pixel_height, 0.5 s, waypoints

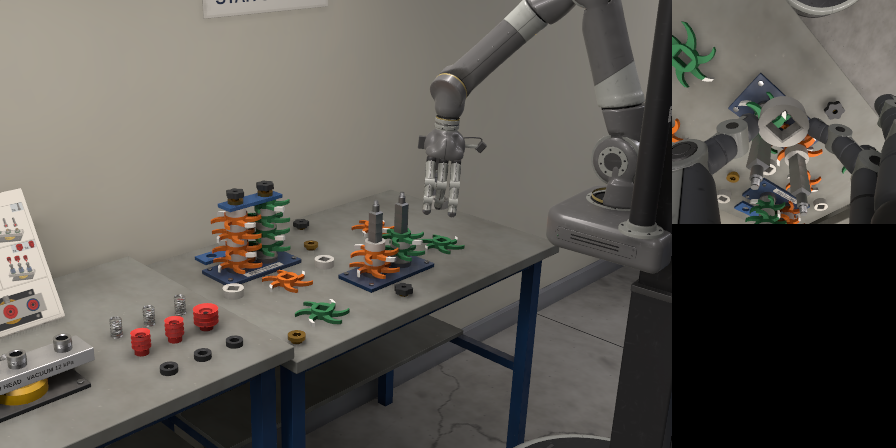R 262 690 2036, -7 100 -2, -7 -3 -100, 46, tips 0 -36 176, 30 98 176, 0 33 178, -30 95 176. Base. Camera 903, 0 35 94, 100 -1 0

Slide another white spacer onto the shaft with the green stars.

R403177249500493498486t500512497i500500500m500481495r500500500 B500500500
